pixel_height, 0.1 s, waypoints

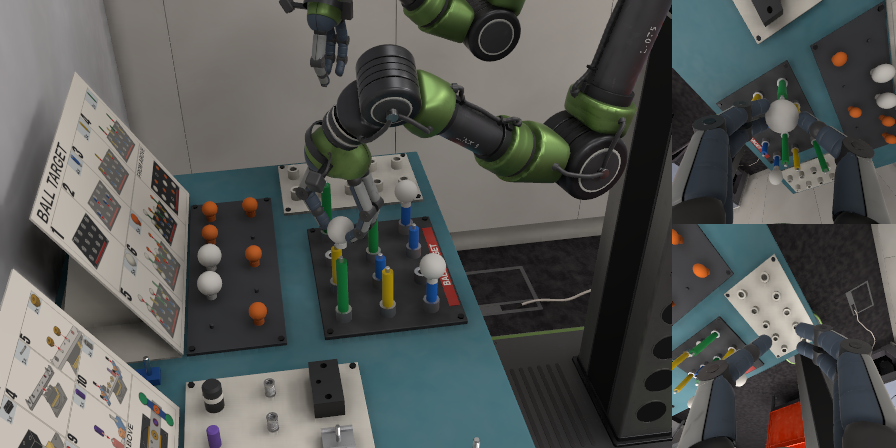R -36 637 1332, 0 100 0, 34 0 94, 26, tips 0 -22 146, 12 21 147, -12 21 147. L -21 672 926, -1 100 0, -89 -1 46, 29, tips 0 23 144, 12 -23 146, -12 -24 146. Base. Camera 843, -2 59 81, 100 4 0

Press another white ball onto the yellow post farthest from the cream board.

R328071206500500500499t500500500i500500500m500500500 L377225164500500498485t500483494i500516495m500516495 B500500500
